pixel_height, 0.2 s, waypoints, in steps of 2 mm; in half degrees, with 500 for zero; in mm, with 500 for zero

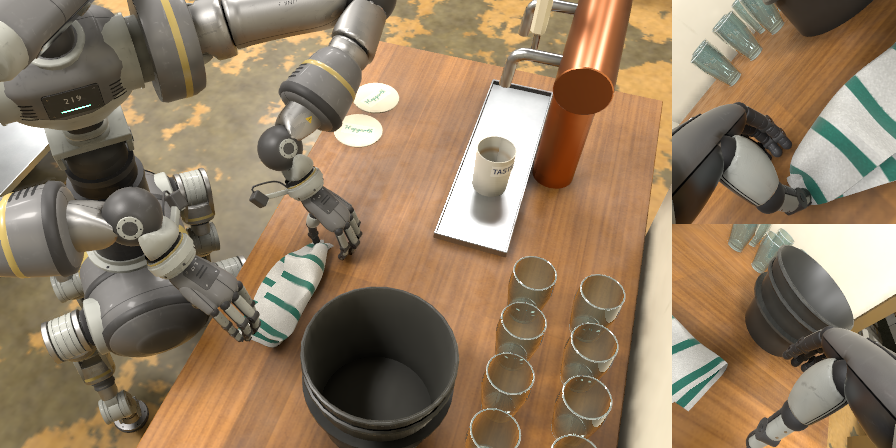R -167 831 552, 0 100 0, 92 0 -39, 79, tips 13 -7 104, 17 85 105, 3 85 105, -11 86 103, -23 83 88. L -22 956 768, 2 100 -1, -84 3 54, 42, tips 12 -9 104, 17 -64 105, 3 -64 105, -11 -64 102, -23 -65 91. Camera 1869, -1 76 65, 100 1 0

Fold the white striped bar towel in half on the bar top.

R224311519500500500499t500499500i500500500m500500500r500500500l500501499 L330247455500500500502t501501501i500500500m500500500l500500500
